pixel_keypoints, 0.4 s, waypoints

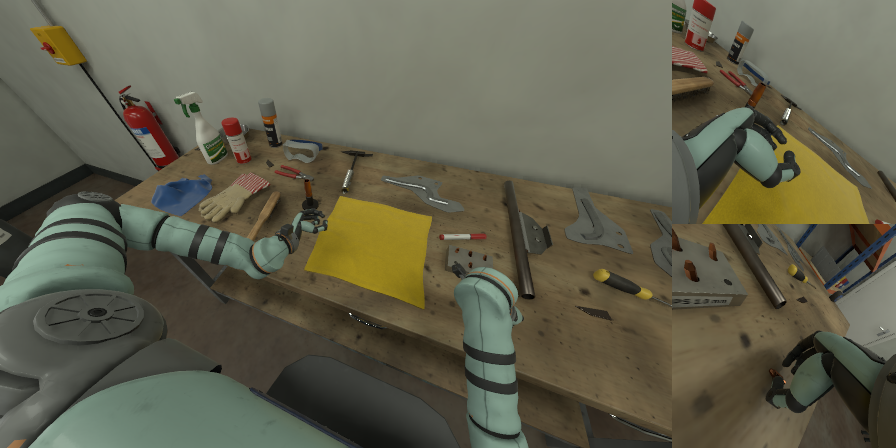R 352 228 516, 2 66 75, 100 2 -4, 9, tips 15 23 90, 15 55 91, 5 36 62. L -26 -13 615, 94 -10 33, 32 63 -71, 6, tips 14 -26 91, 15 -52 92, 6 -37 62. Base. Head 22 46. Camera 707, -2 -66 -75

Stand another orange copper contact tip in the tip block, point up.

R678620526643649521652649522t500500500i501500500m500500500 L446498500490495505488488496t500500500i500500500m500500499 B500500500
